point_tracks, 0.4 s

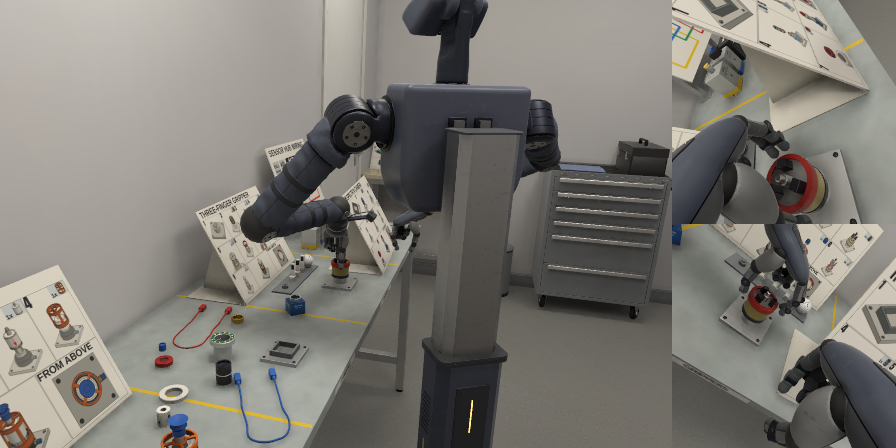R 217 74 1680, -3 96 27, -95 -11 29, 16, tips 15 25 124, 15 69 126, 7 43 74, -10 40 66, -21 39 60. L 15 117 1672, -2 97 26, 1 26 -97, 70, tips 15 -4 124, 24 -89 125, 6 -89 126, -10 -40 66, -21 -39 60. Base. Camera 632, 2 -96 -26
0: (405.3, 209.7, 1.648)
1: (408.5, 246.7, 1.675)
2: (397.3, 245.4, 1.685)
3: (0.015, 0.025, 0.124)
4: (0.015, 0.069, 0.126)
5: (0.007, 0.043, 0.074)
6: (-0.010, 0.040, 0.066)
7: (-0.021, 0.039, 0.060)
10: (340.7, 223.3, 1.641)
11: (340.1, 264.5, 1.628)
12: (339.6, 255.2, 1.715)
13: (0.015, -0.004, 0.124)
14: (0.024, -0.089, 0.125)
15: (0.006, -0.089, 0.126)
16: (-0.010, -0.040, 0.066)
17: (-0.021, -0.039, 0.060)
base: (0.000, 0.000, 0.000)

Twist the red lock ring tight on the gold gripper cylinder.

0: (405.3, 209.7, 1.648)
1: (408.5, 246.7, 1.675)
2: (397.4, 245.4, 1.685)
3: (0.015, 0.025, 0.125)
4: (0.015, 0.068, 0.125)
5: (0.007, 0.044, 0.074)
7: (-0.021, 0.039, 0.059)
10: (340.8, 223.3, 1.640)
11: (350.5, 263.2, 1.643)
12: (329.4, 256.3, 1.701)
14: (0.024, -0.090, 0.125)
15: (0.006, -0.090, 0.126)
16: (-0.010, -0.041, 0.066)
17: (-0.022, -0.039, 0.059)
